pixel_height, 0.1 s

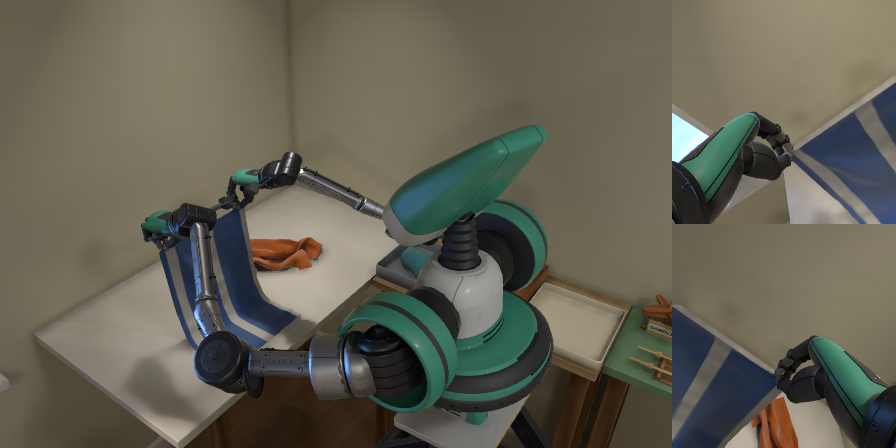R -261 762 1369, -29 94 20, -77 -35 53, 0, tips 16 44 122, 23 55 124, 6 55 124, -10 43 56, -22 42 51. L -407 764 1178, -27 94 23, 72 35 -60, 0, tips 15 -43 122, 23 -56 124, 6 -54 123, -10 -43 56, -22 -42 51. Base. Camera 1072, 0 51 86, 100 0 0

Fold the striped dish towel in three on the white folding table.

R235206302500500500500t500507498i499496498m499497498r500500500l500500500 L162246300499500500500t501493497i499505498m500502499r500500500l500500500 B500500500
